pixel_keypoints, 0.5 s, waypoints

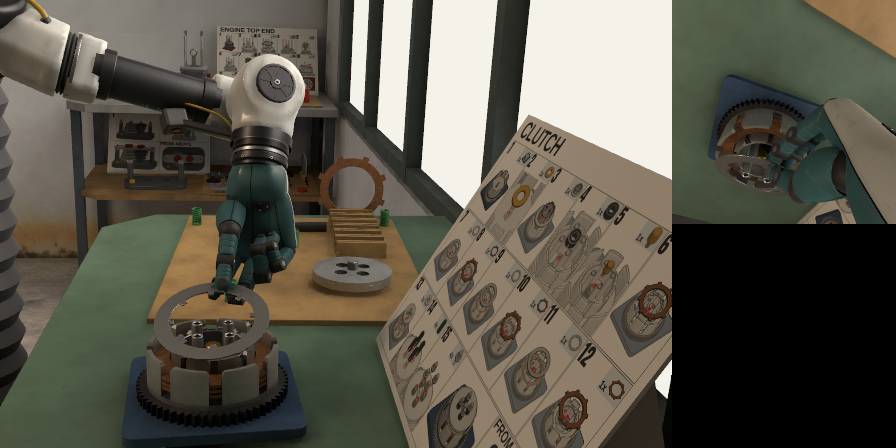R -109 59 769, -12 60 -79, 6 80 60, 0, tips 15 40 124, 24 51 126, 6 52 126, -10 42 56, -22 42 51. Base. Camera 1175, 4 -96 -28

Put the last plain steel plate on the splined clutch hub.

R413497503386594502390621506t503519492i496489495m499492496r500501500l501499500 B500500500
